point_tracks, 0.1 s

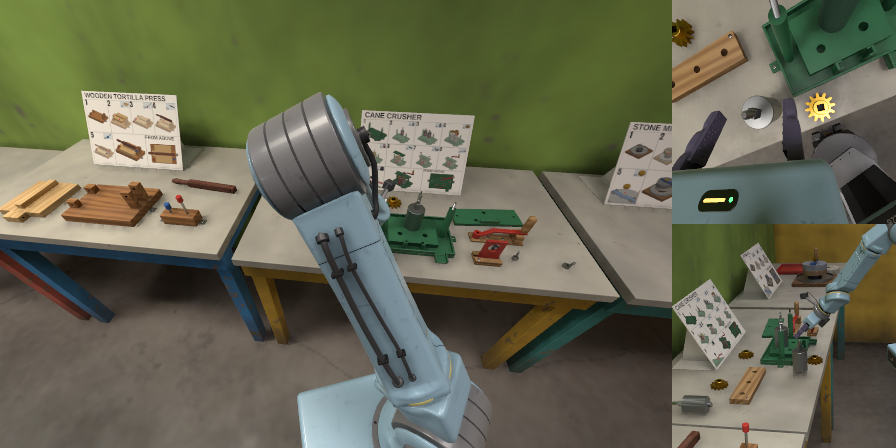R 109 -10 762, 23 9 97, 93 27 -25, 71. Base. Camera 695, 0 -70 -71
0: (369.0, 214.4, 0.646)
1: (358.4, 215.2, 0.773)
2: (389.7, 223.9, 0.750)
base: (0.000, 0.000, 0.000)

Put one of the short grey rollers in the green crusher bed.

0: (359.8, 223.9, 0.658)
1: (352.2, 222.8, 0.786)
2: (382.5, 232.0, 0.761)
